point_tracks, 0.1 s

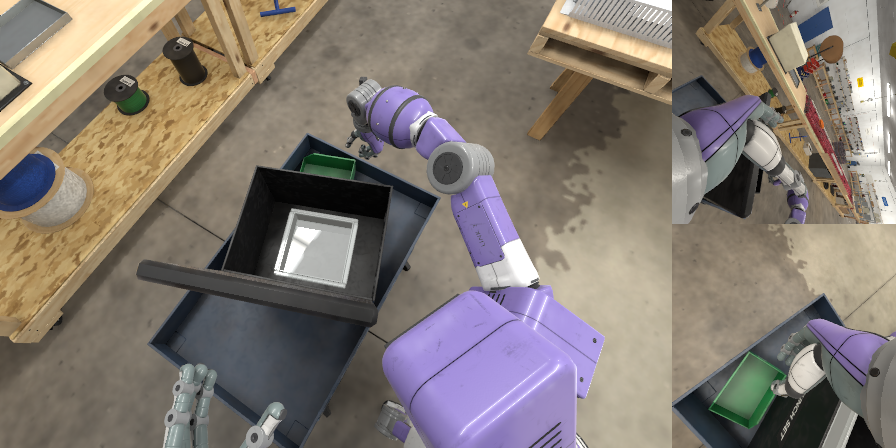R 60 -223 983, -51 21 83, 84 35 42, 34, tips 15 22 124, 23 71 126, 6 71 125, -10 40 66. L -102 161 313, 27 -90 34, 84 4 -54, 96, tips 15 12 123, 21 -106 124, 4 -106 125, -13 -107 122. Camera 1762, -6 -37 -93
0: (380.7, 129.1, 0.883)
1: (347.9, 143.2, 0.971)
2: (362.7, 151.3, 0.994)
3: (0.015, 0.022, 0.124)
4: (0.023, 0.071, 0.126)
5: (0.006, 0.071, 0.125)
6: (-0.010, 0.040, 0.066)
10: (170.4, 552.7, 0.272)
11: (271.7, 416.5, 0.281)
12: (189.3, 376.2, 0.344)
13: (0.015, 0.012, 0.123)
14: (0.021, -0.106, 0.124)
15: (0.004, -0.106, 0.125)
16: (-0.013, -0.107, 0.122)

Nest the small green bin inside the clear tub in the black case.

0: (380.2, 134.8, 0.904)
1: (348.1, 147.9, 0.993)
2: (362.6, 155.8, 1.016)
3: (0.015, 0.023, 0.125)
6: (-0.009, 0.040, 0.066)
10: (184.8, 539.5, 0.293)
11: (278.4, 413.6, 0.303)
12: (199.6, 376.0, 0.366)
